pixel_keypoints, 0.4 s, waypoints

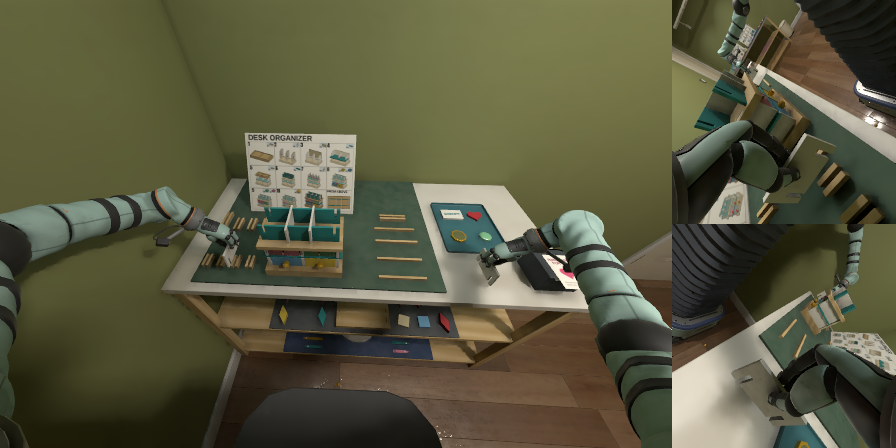R 457 118 663, 0 56 83, -100 -4 2, 1, tips 13 31 104, 18 45 105, 3 45 105. L -325 65 684, 1 56 83, -100 -3 3, 1, tips 13 -31 104, 17 -45 105, 4 -45 106. Base. Camera 1442, 0 -69 -72

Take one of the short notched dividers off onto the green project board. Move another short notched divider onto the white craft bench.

R676536528652564524648563524t501514495i499491496m501494497 L377506528393536524397537524t501486495i499510496m500506497 B500500500
